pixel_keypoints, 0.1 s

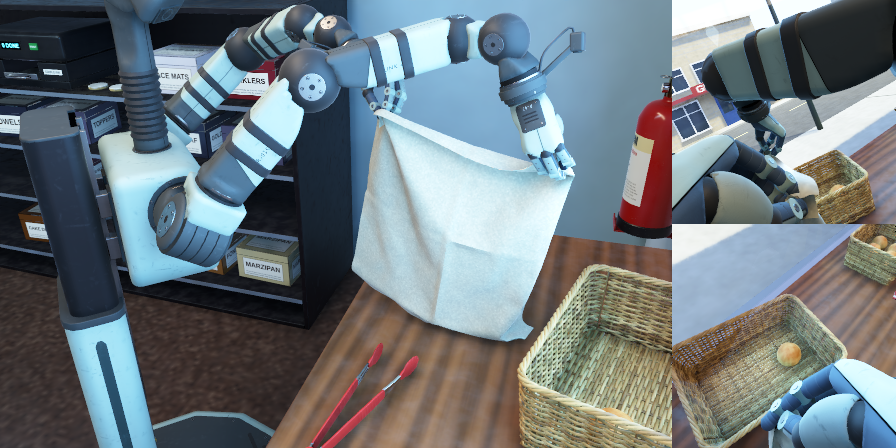R 337 -90 880, 60 50 62, -11 82 -56, 0, tips 10 51 97, 18 41 103, 2 50 107, -11 41 102. L 76 -183 984, 6 98 -18, -79 16 59, 0, tips 13 -36 103, 18 -47 105, 4 -45 104, -10 -42 102. Camera 673, -4 -89 -46

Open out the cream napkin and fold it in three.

R691337520723403519724418519t503499501i499497499m502490495r500500500 L537248519537351522549345519t501494498i499506498m500501499r500500500
